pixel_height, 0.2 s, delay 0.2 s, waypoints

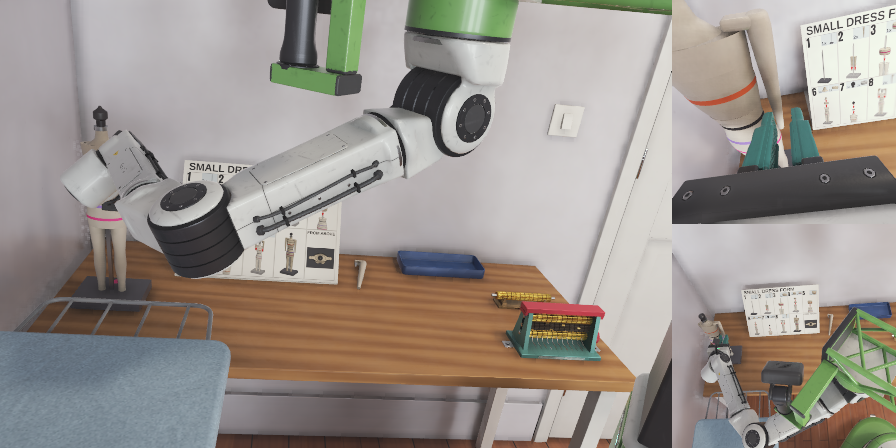R -391 400 1036, -8 41 91, 100 0 9, 19. Base. Camera 683, 4 38 92, 99 -10 0

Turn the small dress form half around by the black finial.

R121181312493483499527 B500500500
